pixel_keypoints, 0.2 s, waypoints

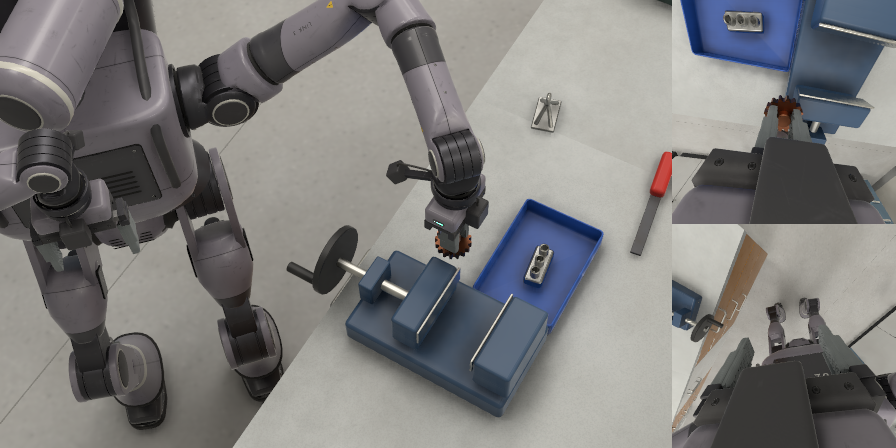R -325 35 1387, 9 52 85, -97 23 -4, 94. L 179 18 1551, 8 52 85, -54 74 -40, 20. Camera 1507, -9 -52 -85

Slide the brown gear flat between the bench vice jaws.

R233465500301522500219551500 L626497476622567480628553475
